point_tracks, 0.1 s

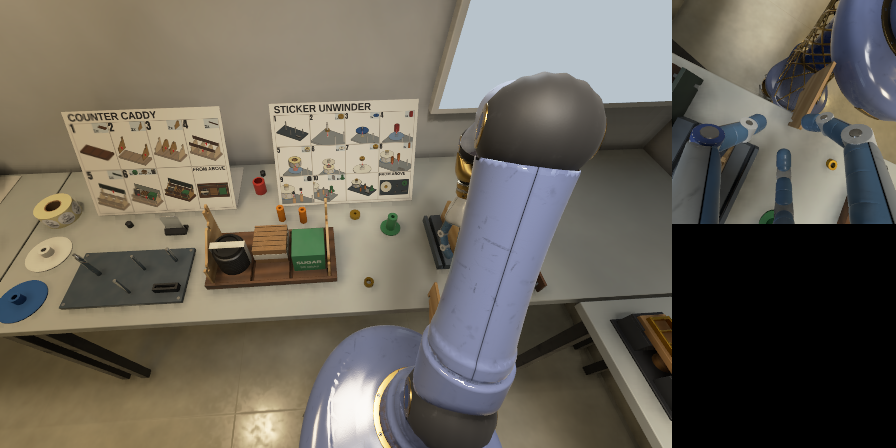R 278 78 682, 3 91 42, -100 4 -1, 45, tips 0 -30 147, 27 15 146, -27 15 147. Base. Camera 743, 0 -60 -80
0: (467.9, 207.8, 0.632)
1: (474.3, 257.3, 0.683)
2: (445.3, 258.5, 0.682)
3: (0.000, -0.030, 0.147)
4: (0.027, 0.015, 0.146)
5: (-0.027, 0.015, 0.147)
base: (0.000, 0.000, 0.000)

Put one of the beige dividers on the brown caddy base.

0: (453.9, 209.2, 0.662)
1: (464.2, 260.2, 0.696)
2: (435.7, 261.2, 0.695)
4: (0.027, 0.015, 0.147)
